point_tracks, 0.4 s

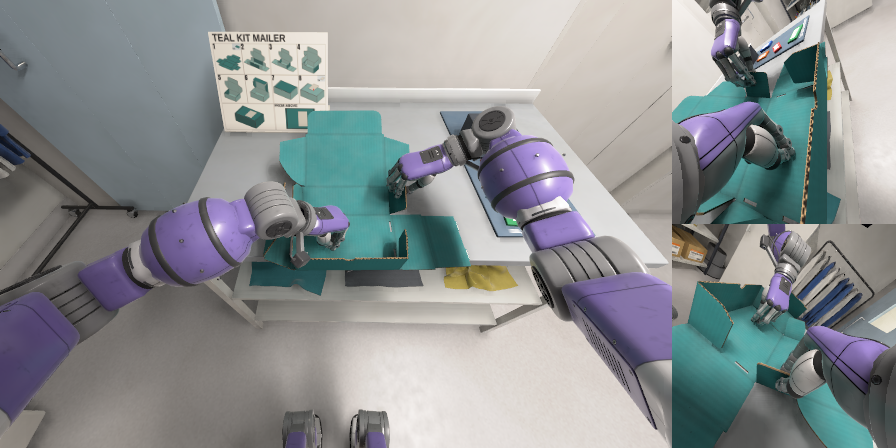R 155 -75 594, -25 47 85, -96 -3 -27, 0, tips 14 38 124, 18 50 125, 4 52 124, -12 52 121. L -11 47 569, -3 54 84, -83 46 -32, 0, tips 14 -45 123, 23 -46 124, 5 -46 122, -10 -43 56. Base. Head 0 54. Camera 1327, 0 -58 -81
0: (426.2, 158.4, 0.493)
1: (402.0, 192.8, 0.597)
2: (394.7, 192.2, 0.592)
3: (0.014, 0.038, 0.124)
4: (0.018, 0.050, 0.125)
5: (0.004, 0.052, 0.124)
6: (-0.012, 0.052, 0.121)
10: (331.0, 213.9, 0.468)
11: (326.6, 245.3, 0.565)
12: (333.8, 241.2, 0.572)
13: (0.014, -0.045, 0.123)
14: (0.023, -0.046, 0.124)
15: (0.005, -0.046, 0.122)
16: (-0.010, -0.043, 0.056)
base: (0.000, 0.000, 0.000)
head: (0.001, 0.951)

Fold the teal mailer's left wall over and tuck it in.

0: (409.8, 163.9, 0.473)
1: (398.8, 197.3, 0.581)
2: (390.4, 197.3, 0.580)
3: (0.017, 0.058, 0.116)
4: (0.020, 0.037, 0.120)
5: (0.004, 0.049, 0.123)
6: (-0.012, 0.049, 0.120)
10: (330.8, 216.6, 0.473)
11: (326.3, 247.6, 0.570)
12: (333.3, 243.5, 0.576)
13: (0.020, -0.079, 0.102)
14: (0.018, -0.033, 0.116)
15: (0.004, -0.033, 0.114)
16: (-0.010, -0.043, 0.057)
head: (0.003, 0.950)
